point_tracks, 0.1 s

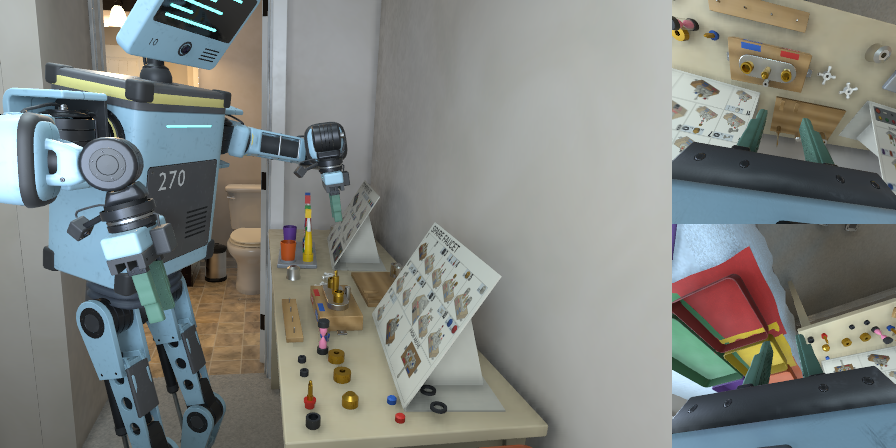R -249 118 660, 22 95 23, -4 -22 97, 33. L 2 -25 1257, 13 96 25, -12 -23 97, 46. Base. Camera 1317, 4 -97 -22
0: (133.1, 226.0, 0.633)
1: (153.3, 313.9, 0.634)
2: (165.7, 299.0, 0.686)
10: (329.9, 170.0, 1.228)
11: (334.3, 211.4, 1.289)
12: (337.4, 216.5, 1.225)
base: (0.000, 0.000, 0.000)

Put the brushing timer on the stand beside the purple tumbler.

0: (132.8, 226.1, 0.632)
1: (153.4, 314.0, 0.634)
2: (165.7, 299.0, 0.686)
10: (328.1, 172.1, 1.174)
11: (332.6, 215.3, 1.235)
12: (336.0, 220.7, 1.171)
